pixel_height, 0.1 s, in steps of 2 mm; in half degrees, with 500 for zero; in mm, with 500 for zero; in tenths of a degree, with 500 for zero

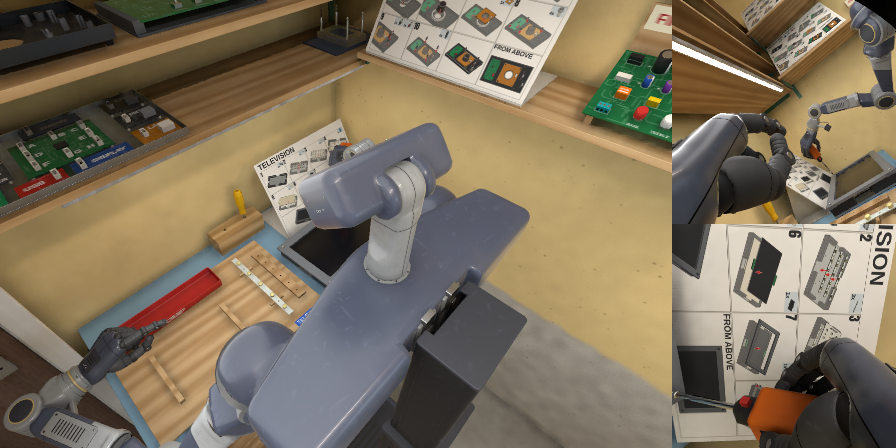R 30 820 1086, 29 71 64, -95 12 30, 36, tips 15 20 124, 20 70 125, 4 71 125, -12 71 122, -27 70 109. L -421 783 388, 57 54 62, -37 84 -40, 0, tips 33 -78 95, 28 -109 122, 5 -40 64, -10 -37 59, -22 -38 55. Base. Camera 1828, 0 72 69, 100 1 0

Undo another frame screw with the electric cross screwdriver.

R341164506501499502485t504539486i500481495m500491498r500495499l500496499 L152340522500500500500t500501501m500500501r500500501l500500501 B500500500
